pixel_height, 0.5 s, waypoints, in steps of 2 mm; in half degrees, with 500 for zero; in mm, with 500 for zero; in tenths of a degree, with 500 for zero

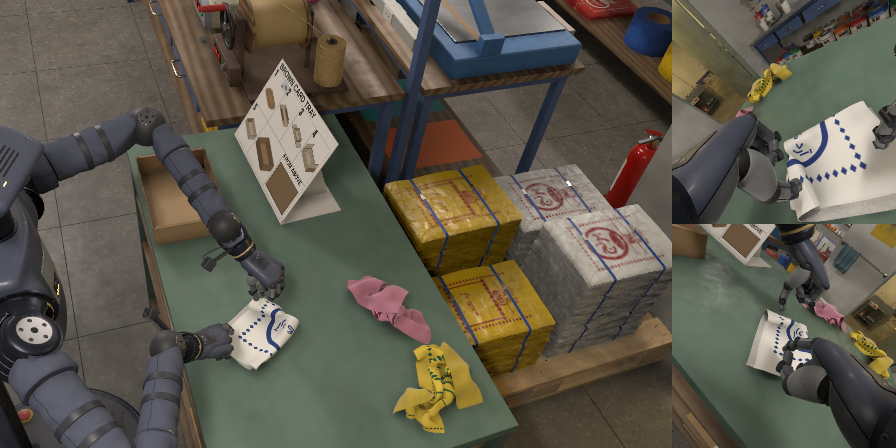R -135 1382 898, 3 98 17, 75 -13 65, 0, tips 33 78 94, 29 109 121, 5 40 64, -10 38 59, -22 37 55. L -19 1355 1037, 14 99 -8, -89 16 43, 5, tips 15 -15 124, 19 -35 72, 6 -36 72, -10 -40 66, -22 -39 60. Base. Camera 2270, 8 72 69, 99 -11 0

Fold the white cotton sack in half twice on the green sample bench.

R236341463513564519500t500500500i500500501m500500500r500500500l500500500 L275289465506500513501t500500500i500500500m500500500r500500500l500500500
